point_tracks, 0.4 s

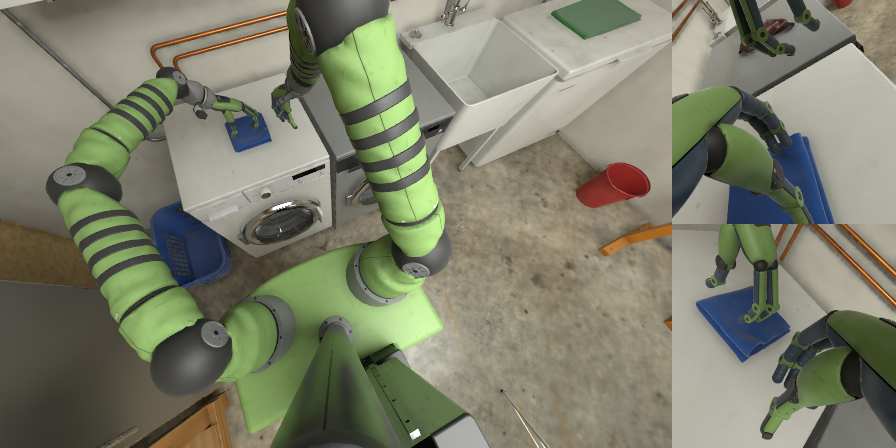R -170 -373 813, 0 36 93, -75 -62 24, 38, tips 15 14 146, 23 67 144, 6 67 143. L -356 -357 856, 1 35 94, -86 48 -17, 71, tips 15 2 145, 23 -84 144, 6 -83 144. Camera 762, 0 -36 -93
0: (280.8, 89.8, 0.701)
1: (293.9, 124.2, 0.806)
2: (282.7, 116.1, 0.820)
3: (0.015, 0.014, 0.146)
4: (0.023, 0.067, 0.144)
5: (0.006, 0.067, 0.143)
10: (227.5, 102.8, 0.743)
11: (230.7, 134.5, 0.848)
12: (252.8, 124.8, 0.864)
13: (0.015, 0.002, 0.145)
14: (0.023, -0.084, 0.144)
15: (0.006, -0.083, 0.144)

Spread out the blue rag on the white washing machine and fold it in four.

10: (199.2, 107.4, 0.695)
11: (208.4, 143.2, 0.795)
12: (227.7, 127.6, 0.820)
15: (0.006, -0.082, 0.144)
